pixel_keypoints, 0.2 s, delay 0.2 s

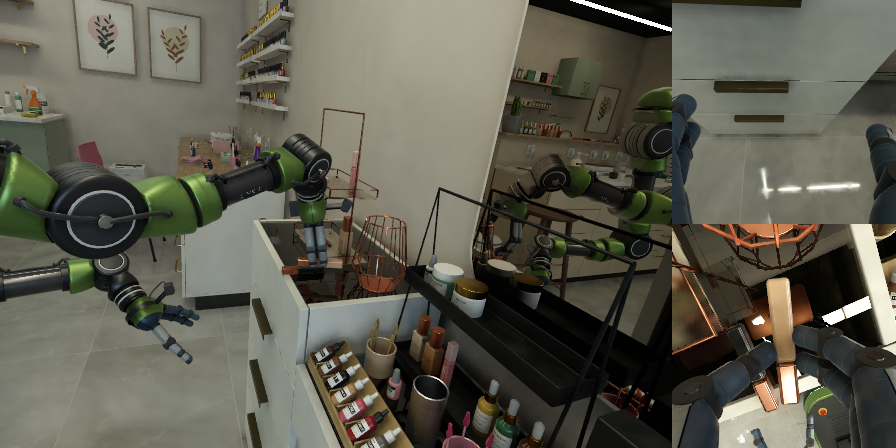R -39 75 804, 10 95 30, 7 29 -95, 11, tips 0 -13 145, 12 15 146, -12 15 146. L -351 269 875, 65 62 44, 28 34 -90, 126, tips 0 75 145, 12 -74 147, -12 -74 147. Camera 1231, 11 -95 -30

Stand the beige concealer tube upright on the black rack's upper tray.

R465471455480553424483555437t500512495i500490496m500491496 L309628500350697500355640500
